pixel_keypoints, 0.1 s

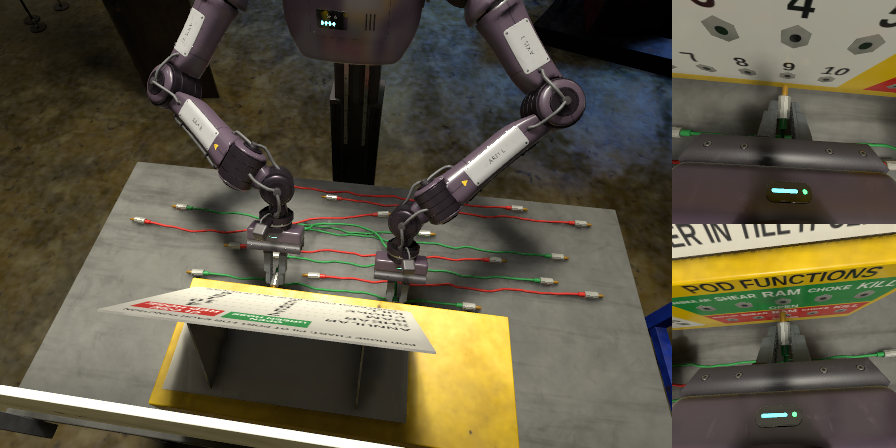R -132 117 899, -7 92 39, -99 -11 9, 16. L 133 184 940, -6 92 39, -99 -11 9, 16. Base. Camera 956, -1 -54 -84

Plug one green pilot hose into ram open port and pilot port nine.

R439505498442581499433579498 L564551499552620498561621500 B500500500
